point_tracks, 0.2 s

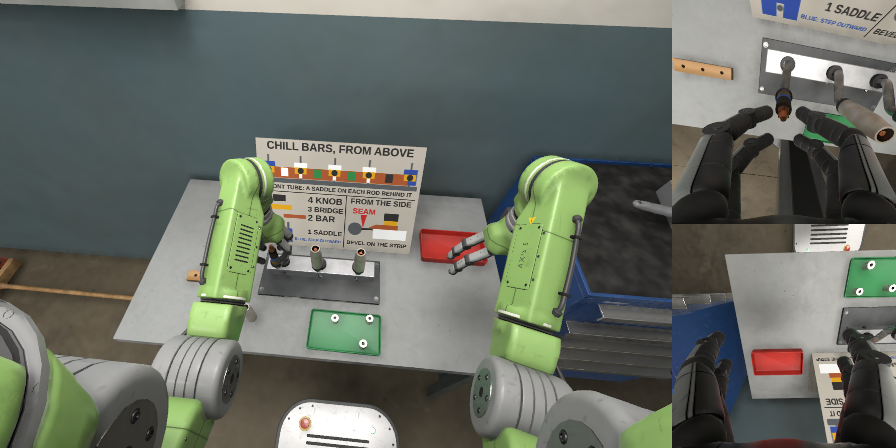R 326 88 663, 0 57 82, -100 -7 5, 126, tips 18 -74 147, 18 74 147, -18 74 147, -18 -74 147. L -157 70 747, 0 58 82, 100 -4 3, 24, tips 18 20 146, 18 -20 146, -18 -20 146, -18 20 146. Base. Head 5 55. Camera 1637, 0 -57 -82
0: (513.0, 233.7, 0.565)
1: (521.6, 266.8, 0.660)
2: (452.1, 261.5, 0.667)
3: (0.018, -0.074, 0.147)
4: (0.018, 0.074, 0.147)
5: (-0.018, 0.074, 0.147)
6: (-0.018, -0.074, 0.147)
10: (260.4, 223.4, 0.650)
11: (279.2, 251.7, 0.748)
12: (260.8, 252.5, 0.747)
13: (0.018, 0.020, 0.146)
14: (0.018, -0.020, 0.146)
15: (-0.018, -0.020, 0.146)
16: (-0.018, 0.020, 0.146)
base: (0.000, 0.000, 0.000)
head: (0.087, 0.960)

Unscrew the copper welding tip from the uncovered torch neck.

0: (513.0, 233.6, 0.565)
1: (521.6, 266.8, 0.660)
2: (452.1, 261.5, 0.667)
10: (260.6, 224.2, 0.650)
11: (278.8, 252.3, 0.749)
12: (261.6, 253.1, 0.747)
13: (0.018, 0.018, 0.146)
14: (0.018, -0.018, 0.146)
15: (-0.018, -0.018, 0.146)
16: (-0.018, 0.018, 0.146)
head: (0.089, 0.960)
